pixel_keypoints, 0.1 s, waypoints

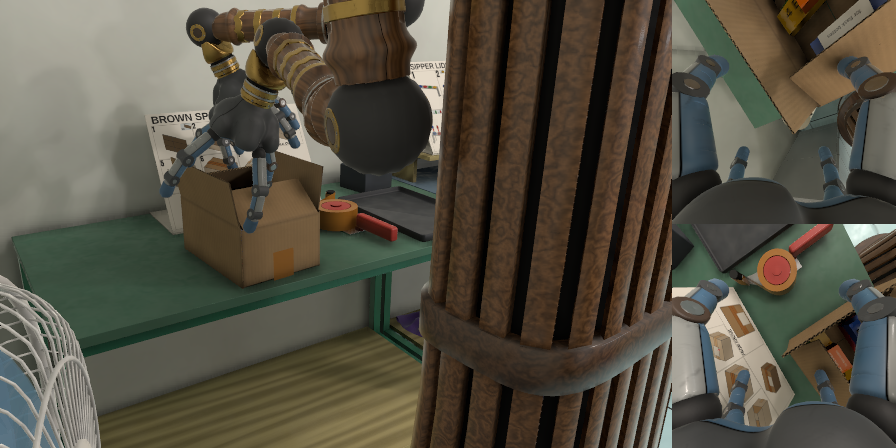R -166 -183 1361, 39 83 40, -60 56 -56, 185, tips 0 -105 179, 105 0 179, -5 100 180, -104 0 179. L -212 -62 1060, -43 81 39, 65 -2 76, 188, tips 0 103 179, 105 0 179, 0 -105 179, -105 0 179. Base. Camera 1296, 1 -94 -33

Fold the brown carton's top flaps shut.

R405335502456372505398438491t500500500i500500500m509509498r500500500 L408389518424465525335475519t500503499i500500500m500500500r500500500 B500500500
